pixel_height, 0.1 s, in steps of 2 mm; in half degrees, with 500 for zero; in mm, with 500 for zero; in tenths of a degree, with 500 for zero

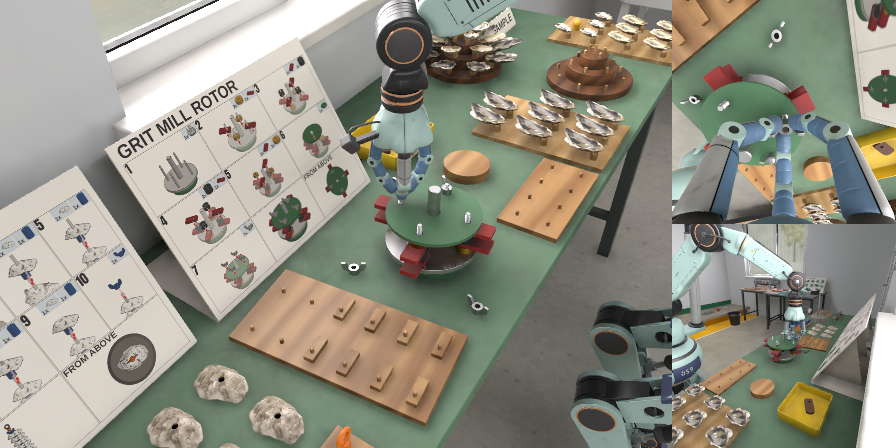R 69 579 766, 0 100 0, -1 0 100, 11, tips 0 -11 146, 12 7 146, -13 7 146. Base. Camera 1441, -4 65 76, 100 6 0

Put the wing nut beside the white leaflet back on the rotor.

R400189429500500500489t500510496i488494493m514492493 B500500500
